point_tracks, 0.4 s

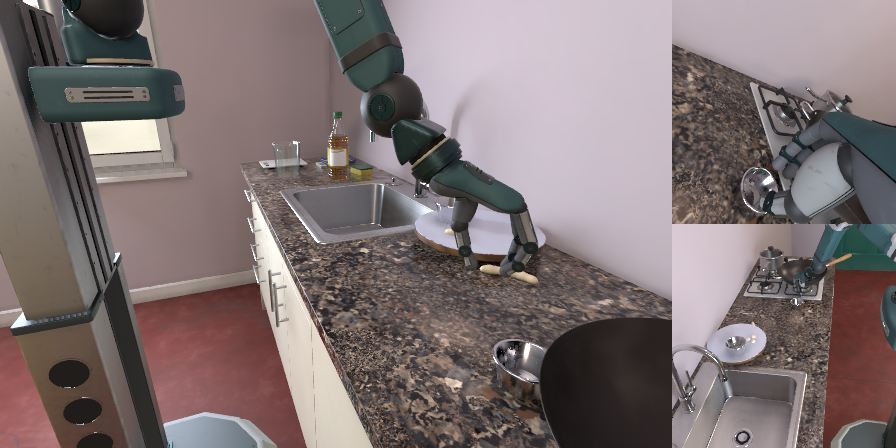R 200 49 466, 12 94 31, 89 4 -45, 27, tips 15 26 125, 21 67 126, 4 67 126. Camera 371, -1 -93 -36
0: (489.7, 169.3, 0.429)
1: (469.1, 258.6, 0.477)
2: (507.8, 261.7, 0.456)
3: (0.015, 0.026, 0.125)
4: (0.021, 0.067, 0.126)
5: (0.004, 0.067, 0.126)

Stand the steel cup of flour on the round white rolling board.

0: (501.5, 174.1, 0.399)
1: (475.6, 268.0, 0.448)
2: (517.0, 273.5, 0.426)
3: (0.015, 0.025, 0.125)
4: (0.021, 0.068, 0.126)
5: (0.004, 0.068, 0.126)
